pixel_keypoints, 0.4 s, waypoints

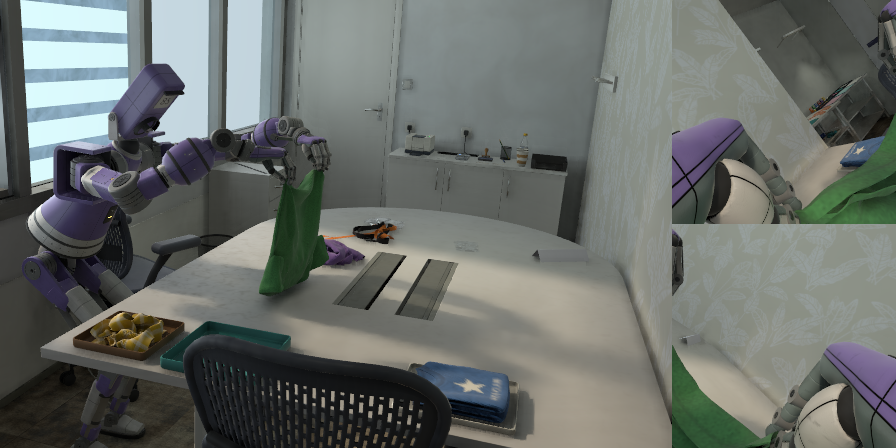R -141 -128 1971, 45 83 33, 87 -49 3, 0, tips 13 41 124, 22 51 126, 3 50 125, -13 47 122. L -54 -182 2202, 29 94 -17, -54 31 78, 0, tips 15 -42 125, 22 -53 126, 4 -48 125, -12 -47 121. Base. Camera 782, 6 -96 -26

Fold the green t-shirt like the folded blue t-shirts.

R444361482464416484472407484t508544472i496471485m502488493r500500500 L478347492491396490494391490t507455471i497528485m502512492r500499501 B500500500
